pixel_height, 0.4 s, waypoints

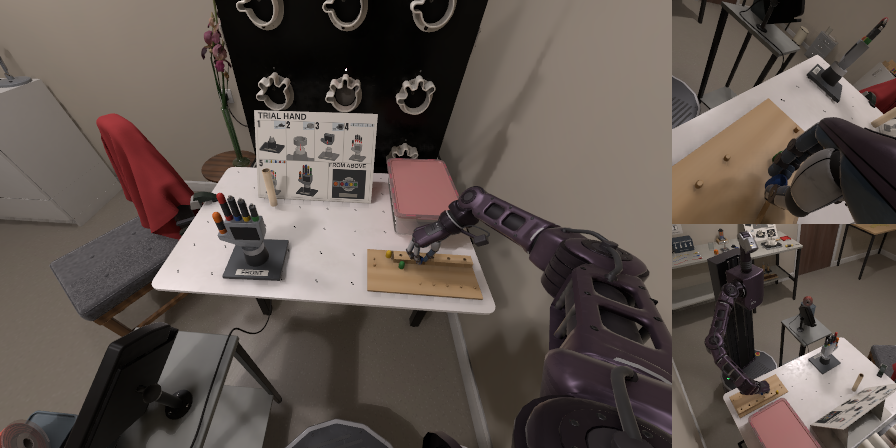R 231 562 412, 1 100 -9, -100 1 -2, 9, tips 13 27 104, 20 46 106, 6 51 105, -8 34 52, -18 33 46. Base. Head -14 46. Camera 613, 0 72 70, 100 0 0

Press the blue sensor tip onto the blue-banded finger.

R399241117500524500491t501507498i499496499m499496499r500502497l500501499 B500500500
